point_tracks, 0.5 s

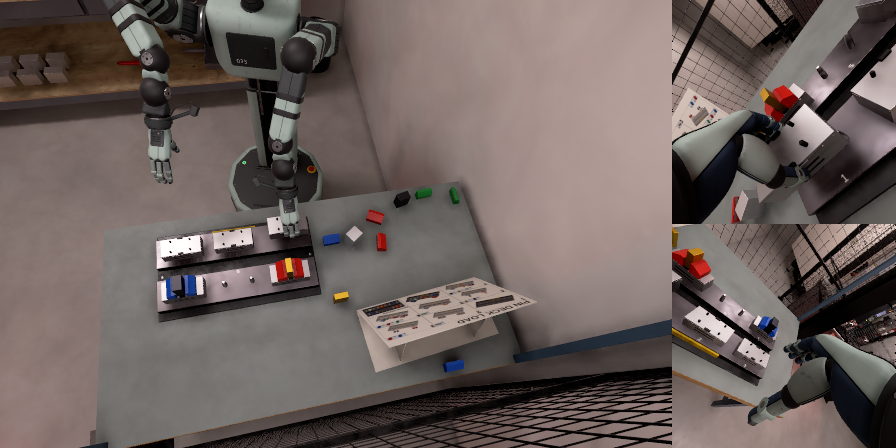R -449 -162 1082, -8 41 91, -7 91 -42, 81, tips 13 -10 103, 18 89 104, 3 90 105, -11 90 102. L -153 3 1229, -8 41 91, -21 -90 39, 50, tips 12 -8 105, 18 -70 105, 4 -70 105, -10 -71 102. Base. Camera 2129, 8 -41 -91
0: (157.1, 137.4, 0.973)
1: (175.8, 148.8, 1.103)
2: (167.0, 179.7, 1.061)
3: (0.013, -0.010, 0.103)
4: (0.018, 0.089, 0.104)
5: (0.003, 0.090, 0.105)
6: (-0.011, 0.090, 0.102)
10: (284.6, 206.5, 1.120)
11: (284.2, 213.9, 1.243)
12: (287.8, 234.0, 1.216)
13: (0.012, -0.008, 0.105)
14: (0.018, -0.070, 0.105)
15: (0.004, -0.070, 0.105)
16: (-0.010, -0.071, 0.102)
base: (0.000, 0.000, 0.000)

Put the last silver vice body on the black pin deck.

0: (157.3, 137.2, 0.973)
1: (175.9, 148.5, 1.103)
2: (167.1, 179.5, 1.061)
10: (279.5, 208.0, 1.124)
11: (279.8, 217.6, 1.244)
12: (282.3, 233.4, 1.222)
13: (0.014, -0.043, 0.096)
14: (0.017, -0.050, 0.102)
15: (0.004, -0.059, 0.103)
16: (-0.010, -0.066, 0.102)
